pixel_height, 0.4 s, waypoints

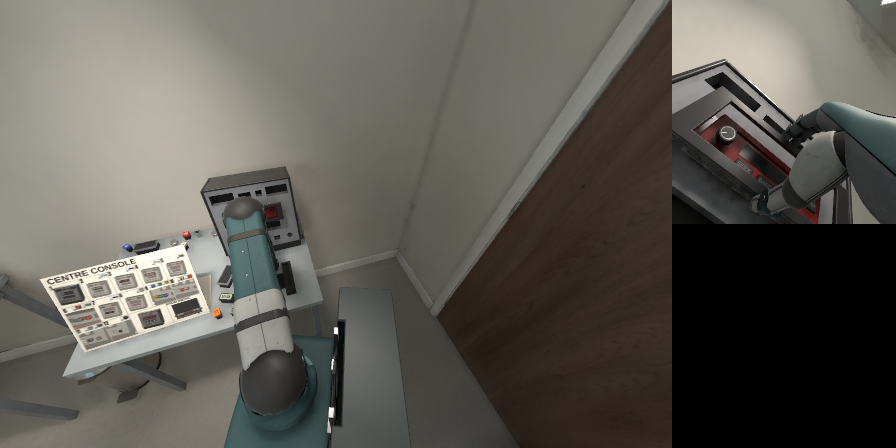R -350 654 708, -33 24 91, -9 -97 23, 74, tips 15 3 125, 21 91 126, 4 92 125. Base. Head -86 45. Camera 902, 0 70 71, 100 0 0

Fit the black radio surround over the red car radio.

R253215244500500500486t501530498i500479499m500491499 B499500500 E501500
